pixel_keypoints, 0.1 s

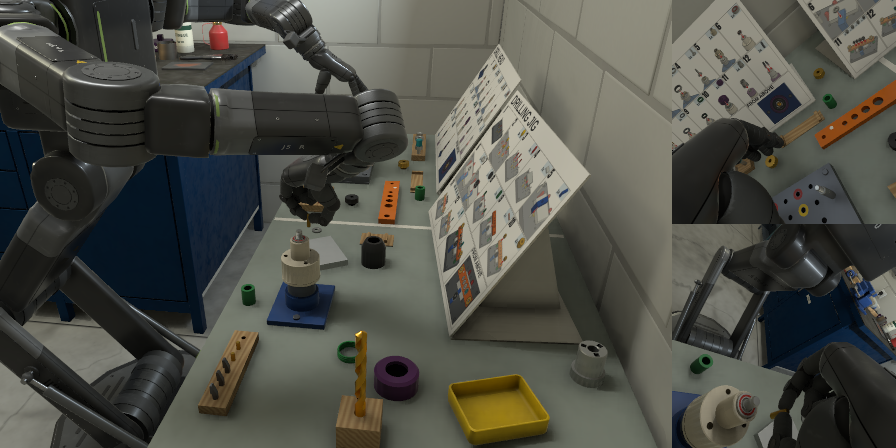R -41 -5 862, 1 76 66, -81 -38 45, 0, tips 17 36 106, 19 53 108, 7 44 65, -10 42 57, -22 42 52. L 6 -258 1287, 1 89 46, -99 -5 12, 96, tips 15 12 123, 21 -106 124, 4 -106 125, -13 -107 122, -28 -104 102. Base. Camera 1334, -1 -89 -46

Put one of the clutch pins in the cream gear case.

R471418516479515515469508515t501503499i501496498m500500500r500500500l500500500 L501251500477329500527332500 B500500500
